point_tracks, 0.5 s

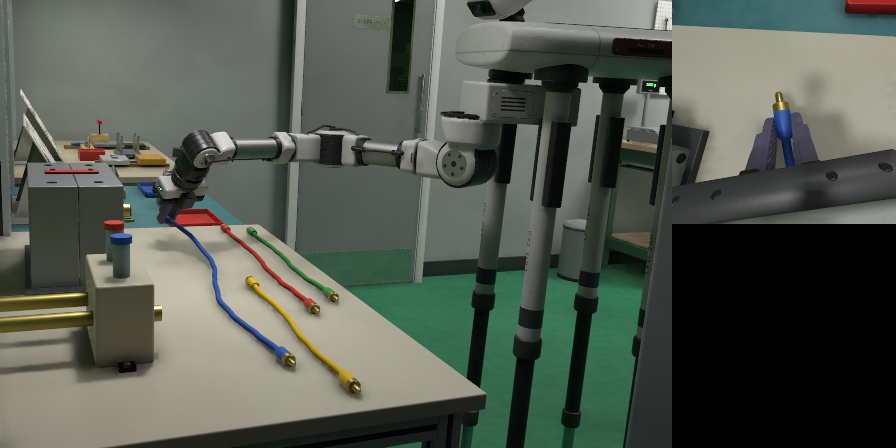R -397 -16 1728, -47 66 59, 72 -11 68, 17. Base. Camera 1281, 6 -98 -21
0: (183.3, 181.0, 1.657)
1: (158.7, 217.0, 1.715)
2: (172.7, 215.4, 1.741)
base: (0.000, 0.000, 0.000)

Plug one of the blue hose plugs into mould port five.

0: (206.7, 186.2, 1.584)
1: (172.3, 226.7, 1.608)
2: (176.0, 224.9, 1.627)
